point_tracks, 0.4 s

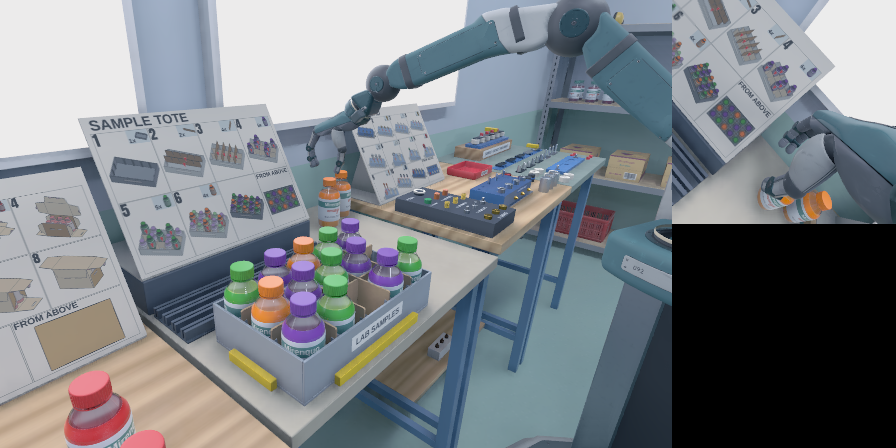R -26 -144 1004, -11 90 42, -85 -30 42, 50, tips 15 14 125, 21 79 125, 4 79 125. Base. Camera 412, 3 -93 -37
0: (329.7, 114.0, 0.954)
1: (336.6, 167.4, 0.990)
2: (312.4, 160.3, 1.019)
3: (0.015, 0.014, 0.125)
4: (0.021, 0.079, 0.125)
5: (0.004, 0.079, 0.125)
base: (0.000, 0.000, 0.000)

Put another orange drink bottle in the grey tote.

0: (333.2, 111.2, 1.033)
1: (338.9, 160.8, 1.068)
2: (317.9, 154.0, 1.102)
5: (0.004, 0.080, 0.125)
